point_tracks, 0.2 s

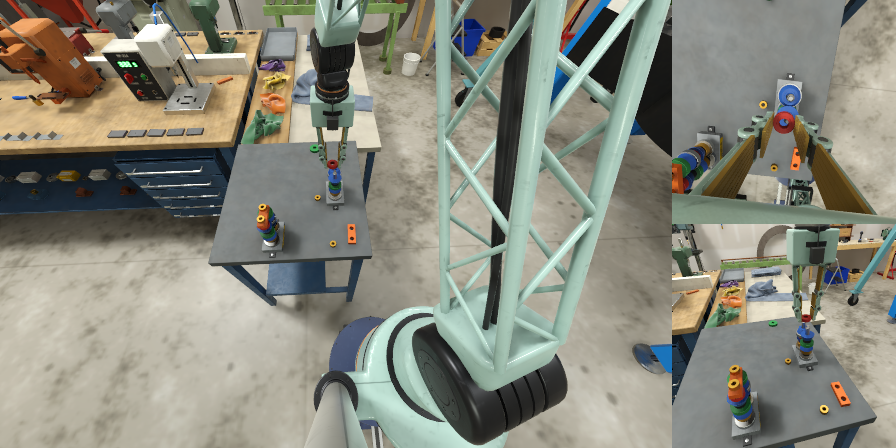R -12 -228 804, -1 51 86, 100 -2 2, 37. Camera 793, 0 -51 -86
0: (331.4, 130.7, 0.701)
1: (323.7, 159.5, 0.804)
2: (339.4, 159.3, 0.805)

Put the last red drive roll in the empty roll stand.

0: (333.6, 134.0, 0.706)
1: (326.9, 162.6, 0.808)
2: (340.3, 162.2, 0.810)
